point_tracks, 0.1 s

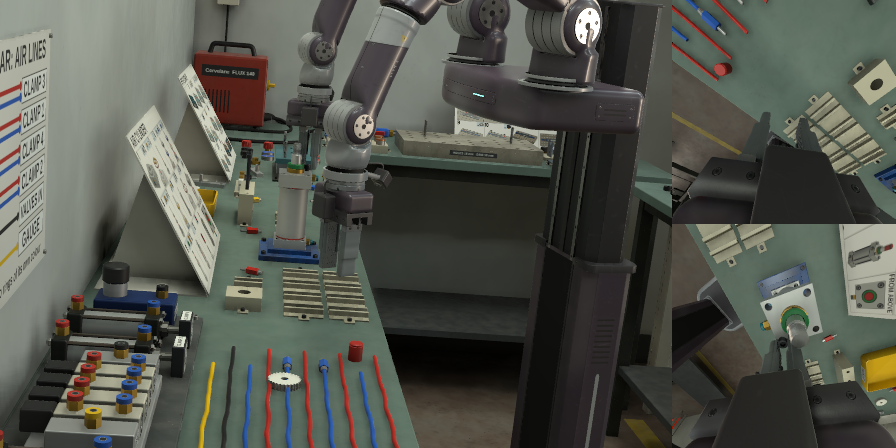R -55 -123 2106, -9 97 22, -99 -11 9, 12. L 1 63 1653, -9 97 23, -57 -24 79, 39. Base. Camera 543, 9 -97 -22
0: (312.2, 101.4, 2.079)
1: (315.2, 162.1, 2.104)
2: (299.3, 160.5, 2.107)
10: (342.9, 188.3, 1.626)
11: (325.4, 258.2, 1.676)
12: (346.8, 268.2, 1.630)
base: (0.000, 0.000, 0.000)

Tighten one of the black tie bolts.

0: (315.2, 101.6, 2.077)
1: (314.2, 162.4, 2.099)
2: (306.1, 160.8, 2.109)
10: (343.2, 188.3, 1.625)
11: (325.6, 258.2, 1.676)
12: (347.0, 268.2, 1.630)
